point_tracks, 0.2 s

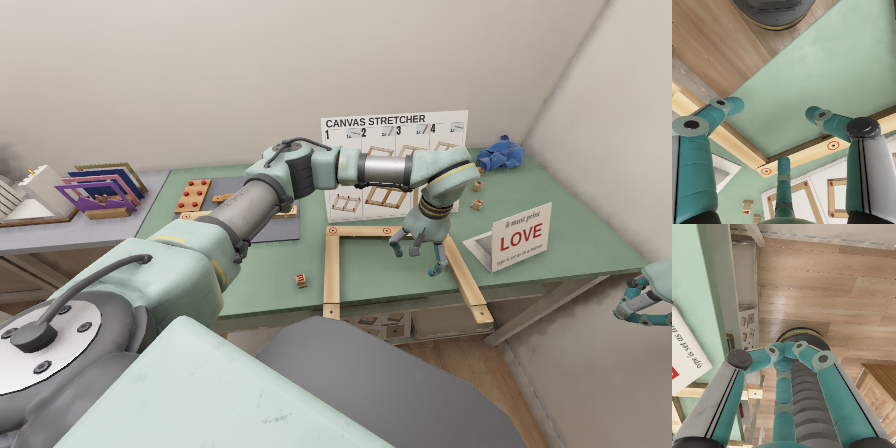R 553 169 466, 1 67 75, -32 71 -63, 0, tips 0 -6 146, 5 3 147, -5 3 147. L 191 70 594, 0 66 75, -100 -1 1, 85, tips 0 36 147, 50 -29 147, -50 -29 147. Base. Head 27 48. Camera 1421, 0 -66 -75
0: (694.6, 280.7, 0.376)
1: (623.8, 306.9, 0.472)
2: (628.3, 316.8, 0.460)
3: (0.000, -0.006, 0.146)
4: (0.005, 0.003, 0.147)
5: (-0.005, 0.003, 0.147)
10: (428.0, 218.3, 0.504)
11: (392.2, 251.6, 0.595)
12: (435.8, 251.9, 0.594)
13: (0.000, 0.036, 0.147)
14: (0.050, -0.029, 0.147)
15: (-0.050, -0.029, 0.147)
base: (0.000, 0.000, 0.000)
head: (0.470, 0.840)

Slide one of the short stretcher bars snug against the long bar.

0: (694.9, 281.0, 0.376)
1: (618.9, 296.0, 0.487)
2: (634.1, 329.5, 0.444)
3: (0.000, 0.023, 0.124)
4: (-0.032, -0.018, 0.109)
5: (0.032, -0.018, 0.109)
10: (439.4, 218.5, 0.504)
11: (401.9, 252.1, 0.594)
12: (445.3, 251.8, 0.594)
13: (0.000, 0.037, 0.146)
14: (0.050, -0.030, 0.146)
